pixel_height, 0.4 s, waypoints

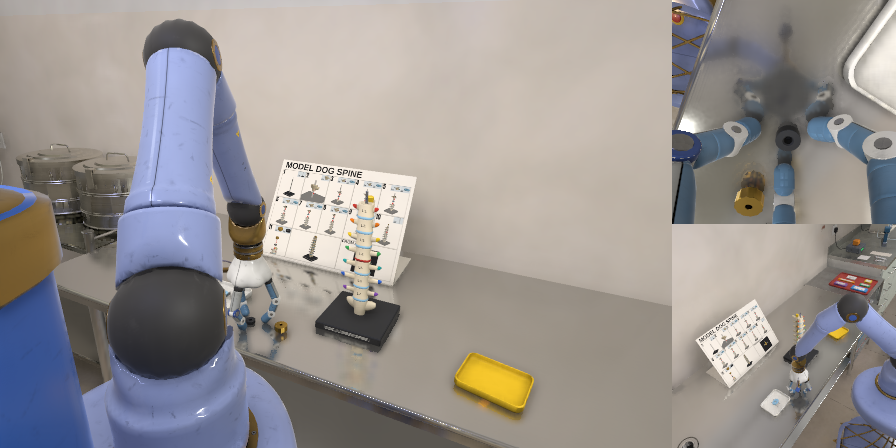R -168 508 763, 0 100 0, 41 0 91, 42, tips 0 -29 146, 26 15 146, -25 14 146. Base. Camera 525, 1 35 94, 100 -4 0

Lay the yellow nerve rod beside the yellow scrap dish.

R250256159500522500501t500500500i500500500m500500500
